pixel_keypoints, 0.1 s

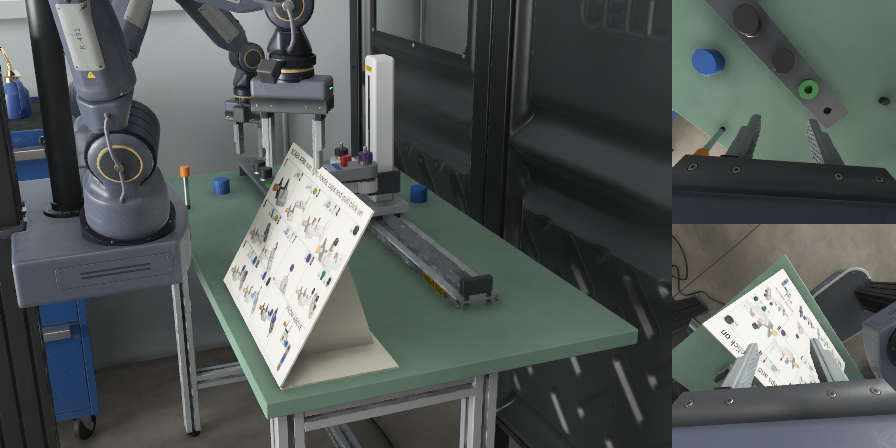R -61 -95 1231, 1 94 35, -98 -6 20, 60. L -202 -176 2009, 1 94 35, 87 16 -46, 53. Base. Camera 664, -2 -94 -34

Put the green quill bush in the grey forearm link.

R455279501484403501432399501 L413315501428391500403386500 B498490490
